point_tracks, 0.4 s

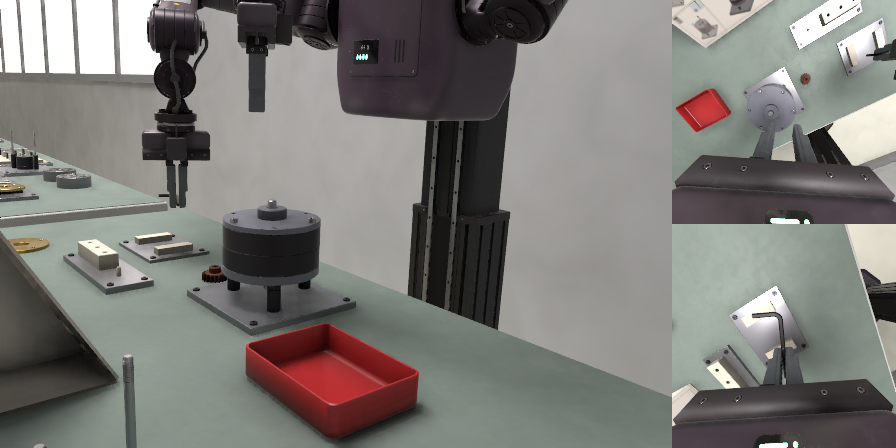R -279 -42 1044, -4 97 22, 96 -2 27, 5. L -106 -163 798, -4 98 22, -11 -22 97, 25. Base. Camera 293, 4 -97 -22
0: (175.2, 130.6, 1.017)
1: (169.3, 199.4, 1.041)
2: (183.8, 199.3, 1.047)
10: (256.8, 7.7, 0.772)
11: (256.3, 101.4, 0.820)
12: (255.6, 102.1, 0.777)
base: (0.000, 0.000, 0.000)

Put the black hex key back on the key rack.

0: (173.8, 142.0, 1.024)
1: (169.8, 210.5, 1.046)
2: (181.0, 209.7, 1.056)
10: (257.0, 7.7, 0.772)
11: (256.5, 101.4, 0.820)
12: (255.8, 102.2, 0.777)
